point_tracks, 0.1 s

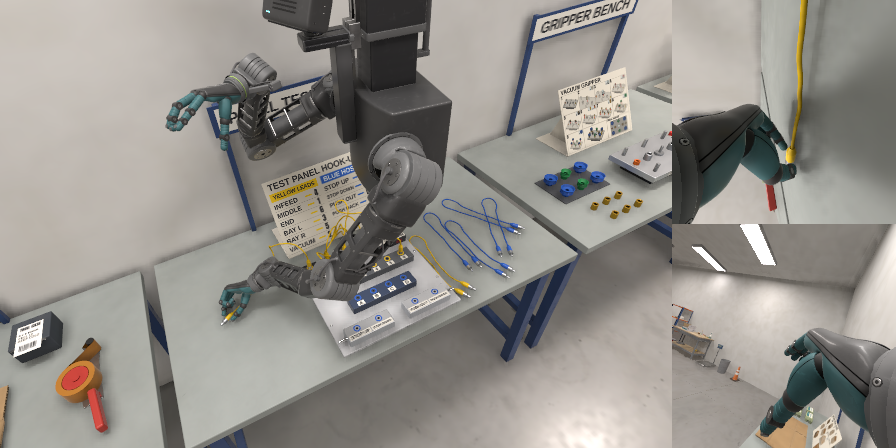R -286 -188 849, -24 97 -6, -59 -19 -78, 96, tips 15 -12 123, 21 106 124, 4 106 125, -13 107 122. L -358 303 1330, -38 92 -8, 84 31 -45, 14, tips 16 -27 124, 15 -67 125, 6 -43 74, -10 -41 66. Base. Camera 1109, -9 -73 -68
0: (215.6, 81.5, 0.856)
1: (223.2, 144.3, 0.894)
2: (176.6, 124.3, 0.803)
3: (0.015, -0.012, 0.123)
4: (0.021, 0.106, 0.124)
5: (0.004, 0.106, 0.125)
6: (-0.013, 0.107, 0.122)
10: (242.3, 280.2, 1.339)
11: (231.5, 315.7, 1.322)
12: (224.3, 311.6, 1.337)
13: (0.016, -0.027, 0.124)
14: (0.015, -0.067, 0.125)
15: (0.006, -0.043, 0.074)
16: (-0.010, -0.041, 0.066)
base: (0.000, 0.000, 0.000)

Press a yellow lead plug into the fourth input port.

0: (215.6, 81.6, 0.856)
1: (223.2, 144.4, 0.894)
2: (176.7, 124.3, 0.803)
10: (242.7, 281.3, 1.343)
11: (232.0, 316.8, 1.326)
12: (224.8, 312.6, 1.341)
